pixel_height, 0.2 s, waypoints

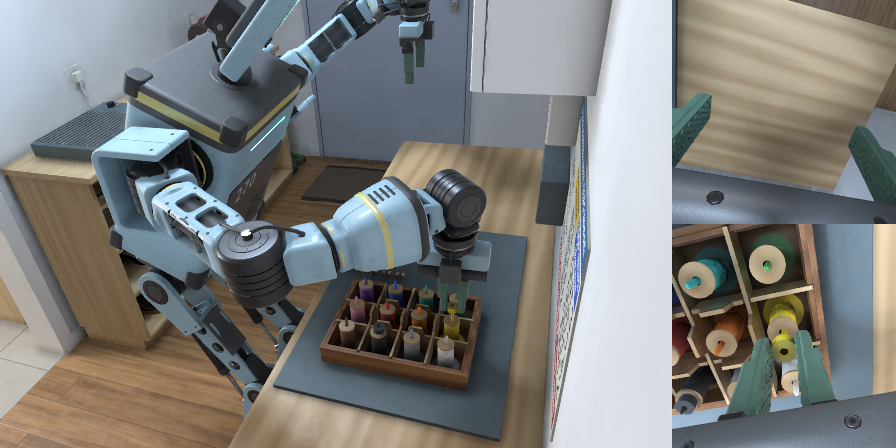R 139 644 707, 1 100 -1, 95 -1 -31, 19. L 152 442 1326, 0 100 0, 33 0 94, 110. Base. Camera 751, -5 55 83, 100 9 0

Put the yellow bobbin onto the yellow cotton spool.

R452306099500500500492 L414069308
